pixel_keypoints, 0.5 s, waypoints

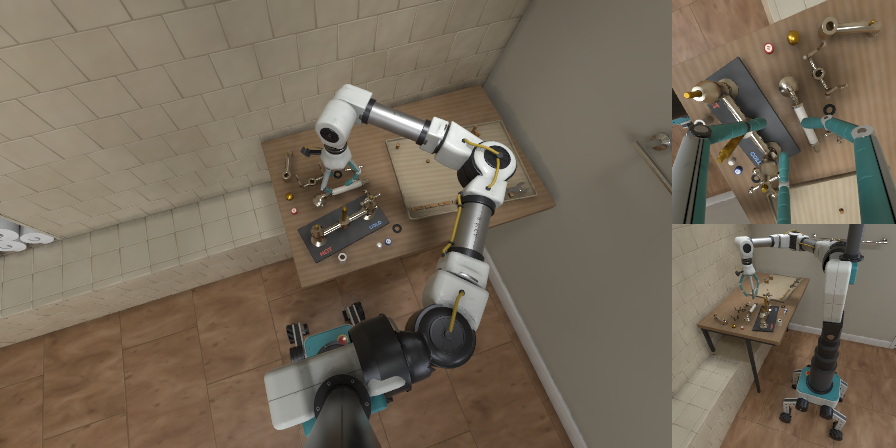R 0 -132 997, 0 35 94, 54 -79 29, 56, tips 0 -34 199, 30 17 199, -30 17 199. Base. Camera 1815, 0 -36 -93

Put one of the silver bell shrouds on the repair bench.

R480460434475504439490470444i500500500m500500500 B500499500
